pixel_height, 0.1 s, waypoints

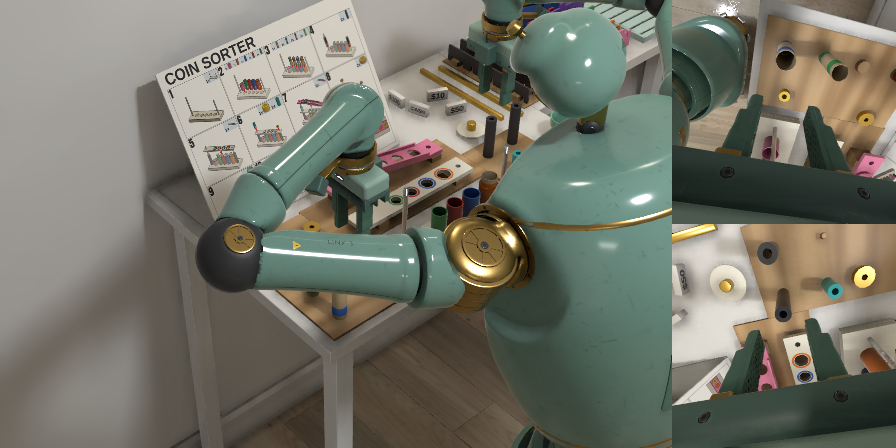R 276 1100 1669, 0 100 0, 64 0 -77, 40. L 19 1078 1274, 0 100 1, -64 0 77, 39. Base. Camera 1241, 0 64 76, 100 0 0

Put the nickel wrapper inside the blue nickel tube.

R494091140500499500500 L339252128500498500500 B500500500
